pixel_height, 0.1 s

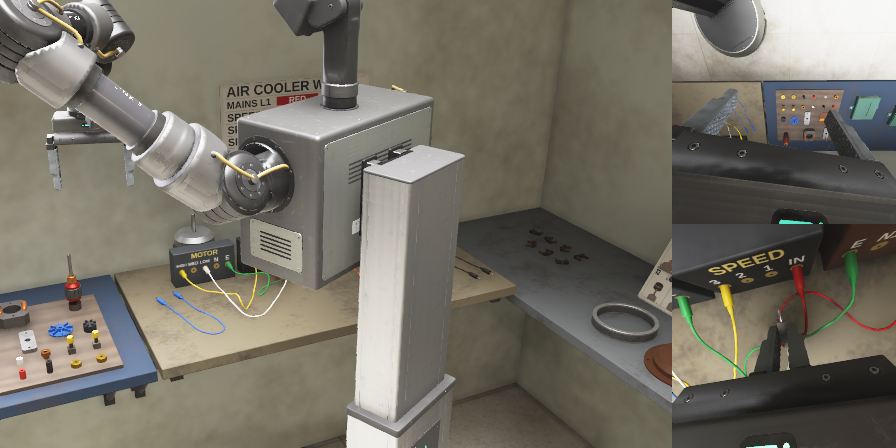R -126 900 1871, -18 92 36, 90 0 44, 11. L -415 463 1267, 0 100 0, -97 0 -22, 110. Base. Camera 969, 1 39 92, 100 -2 0

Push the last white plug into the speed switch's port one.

R279259064493500497496 L093179505 B500500500
